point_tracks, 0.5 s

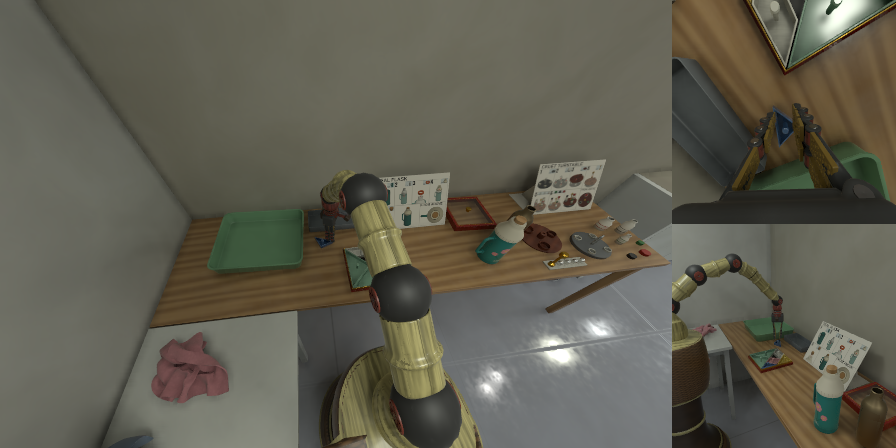R -23 59 1140, 0 65 76, -32 72 -62, 28. Base. Camera 1779, 0 -66 -75
0: (330.1, 218.7, 1.049)
1: (332.1, 231.0, 1.155)
2: (328.9, 238.0, 1.125)
base: (0.000, 0.000, 0.000)

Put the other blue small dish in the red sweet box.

0: (319.3, 217.3, 1.064)
1: (322.0, 229.5, 1.169)
2: (319.0, 236.5, 1.139)
